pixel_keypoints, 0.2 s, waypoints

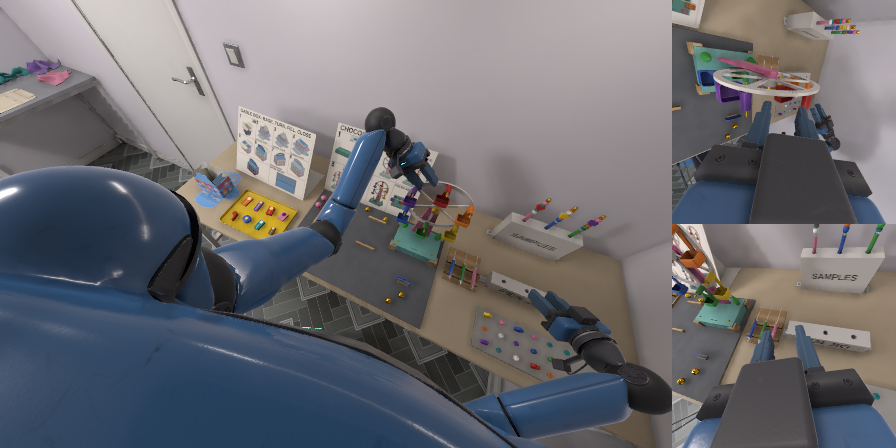R 550 194 596, 9 -42 90, 99 9 -6, 33. L 264 -121 653, 70 56 45, 59 -9 -80, 36. Base. Camera 823, 0 -55 -84

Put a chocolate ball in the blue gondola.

R745665500 L550400531579437548563441543 B500500500
